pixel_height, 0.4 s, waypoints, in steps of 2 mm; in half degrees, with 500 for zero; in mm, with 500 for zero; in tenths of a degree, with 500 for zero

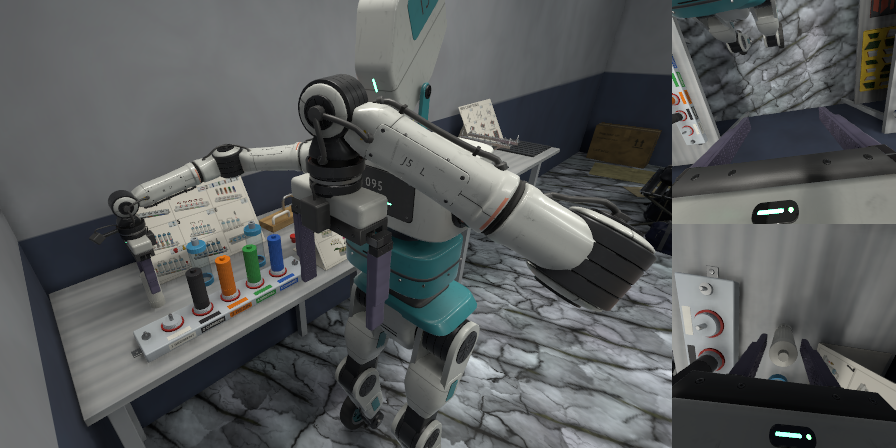R -561 638 830, 0 100 0, -67 0 75, 62. L -4 330 398, 0 100 0, 67 0 -74, 128. Base. Camera 1516, -1 48 88, 100 2 0

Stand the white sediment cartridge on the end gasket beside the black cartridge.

R150282439500500500439 L338292593 B500500500
